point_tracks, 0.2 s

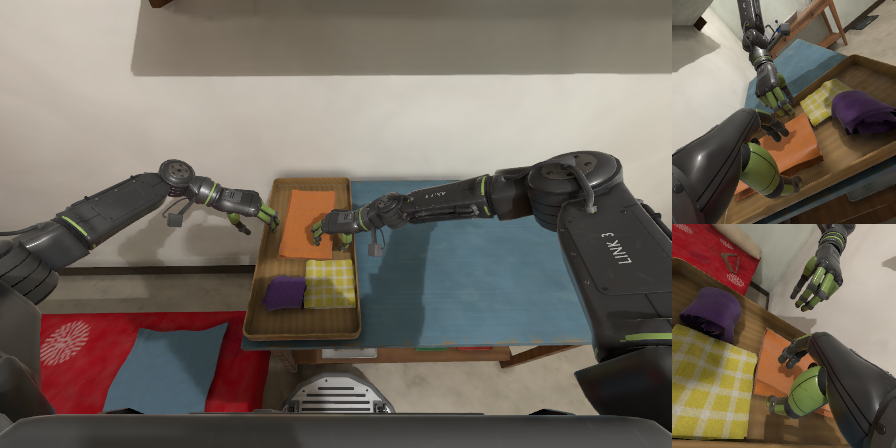R -18 56 701, -23 56 80, -95 -32 -5, 49, tips 16 15 125, 23 79 126, 6 78 126, -10 40 66, -21 39 59. L -203 14 664, 23 60 77, -97 16 16, 59, tips 15 -10 124, 24 -84 125, 6 -84 125, -10 -40 66, -21 -39 60. Base. Head 0 51. Camera 1411, 0 -62 -78
0: (338.9, 218.5, 0.605)
1: (340.0, 246.9, 0.702)
2: (316.9, 239.1, 0.699)
3: (0.016, 0.015, 0.125)
4: (0.023, 0.079, 0.126)
5: (0.006, 0.078, 0.126)
6: (-0.010, 0.040, 0.066)
7: (-0.021, 0.039, 0.059)
10: (235.2, 197.6, 0.572)
11: (245.6, 230.4, 0.671)
12: (273.0, 225.8, 0.658)
13: (0.015, -0.010, 0.124)
14: (0.024, -0.084, 0.125)
15: (0.006, -0.084, 0.125)
16: (-0.010, -0.040, 0.066)
17: (-0.021, -0.039, 0.060)
base: (0.000, 0.000, 0.000)
head: (0.002, 0.899)

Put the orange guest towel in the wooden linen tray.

0: (336.2, 221.3, 0.616)
1: (338.0, 248.7, 0.713)
2: (315.9, 242.7, 0.709)
3: (0.015, 0.015, 0.124)
4: (0.023, 0.078, 0.126)
5: (0.006, 0.077, 0.125)
10: (234.6, 197.0, 0.571)
11: (244.4, 230.0, 0.669)
12: (272.3, 225.4, 0.657)
16: (-0.010, -0.041, 0.065)
head: (0.002, 0.897)
